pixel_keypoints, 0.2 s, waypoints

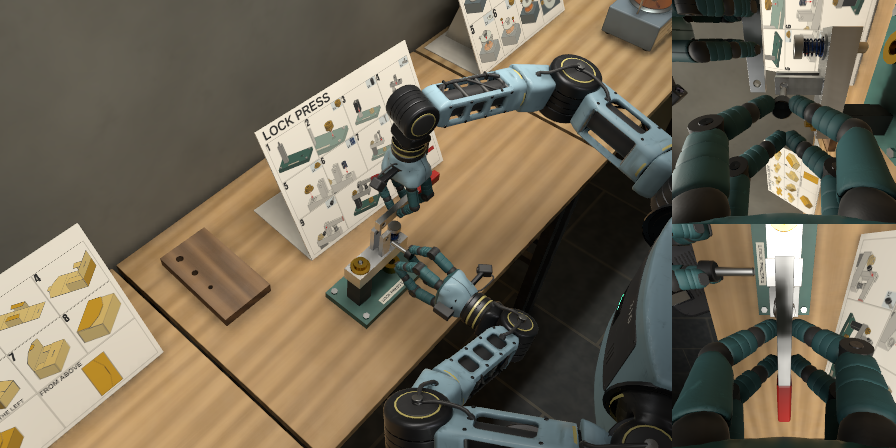R 123 -40 1261, 0 63 78, -74 -52 43, 6, tips 19 -11 131, 19 12 131, -19 11 131, -19 -11 131. L 130 69 1226, -74 -53 41, -1 63 78, 10, tips 19 11 130, 19 -15 130, -19 -3 130, -19 7 131. Base. Camera 1156, 0 -63 -78

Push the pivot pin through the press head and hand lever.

R570399502569472503561463501t500512495i500479490m500479490r500520490 L624610502569558498571548505t500488495i500520490m500519489r500481490 B500500500
